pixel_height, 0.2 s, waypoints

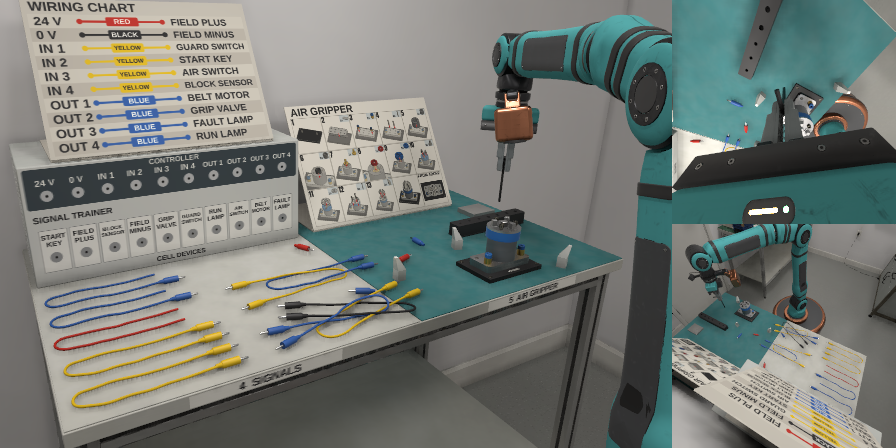R 363 303 1184, -2 100 -5, 95 0 -30, 4. Base. Camera 485, 1 35 94, 100 -2 0

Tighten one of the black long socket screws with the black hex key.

R502164200505493498496 B500500500
